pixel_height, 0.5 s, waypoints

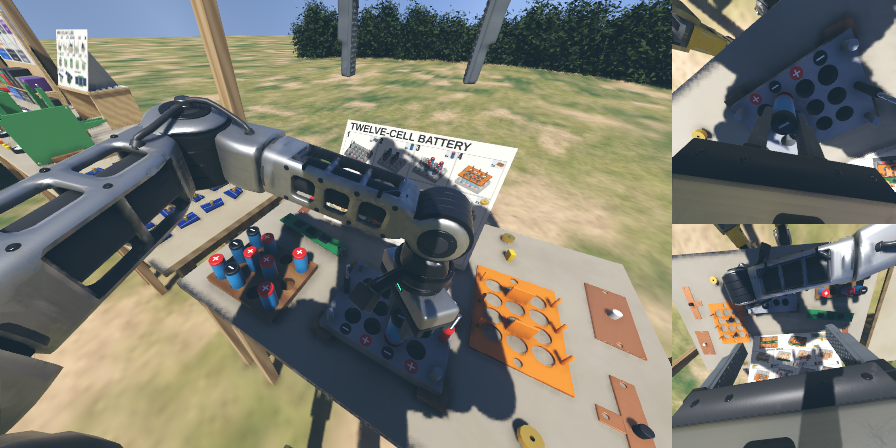R 70 26 272, 0 100 0, -93 0 36, 110. L 106 360 176, 0 100 0, -25 0 97, 32. Base. Head 12 41. Camera 460, 0 65 76, 100 0 0

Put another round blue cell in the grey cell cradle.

R406064435 L396326075500500500489 B500500500
